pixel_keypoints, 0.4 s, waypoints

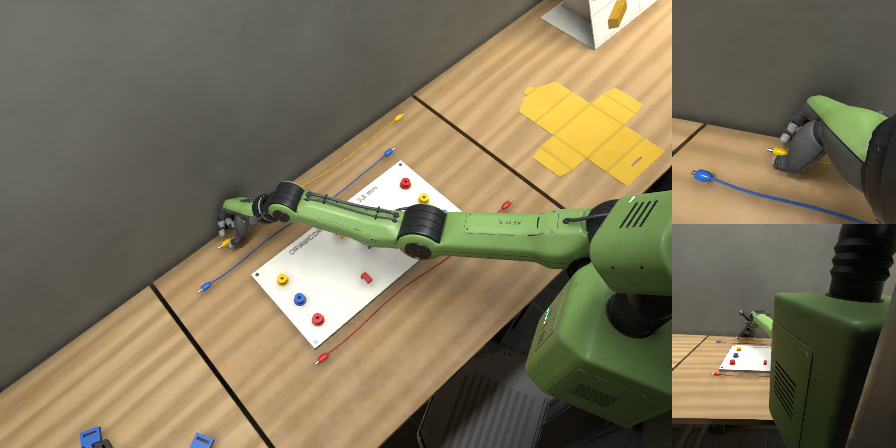R -256 30 1251, -41 73 55, -63 -66 40, 13, tips 15 25 124, 15 63 125, 6 44 74, -10 40 66. Base. Camera 1104, -6 -50 -86

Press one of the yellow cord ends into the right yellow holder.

R407455501395520501386502503t500499500i500516501m501500499r500500500 B500500501
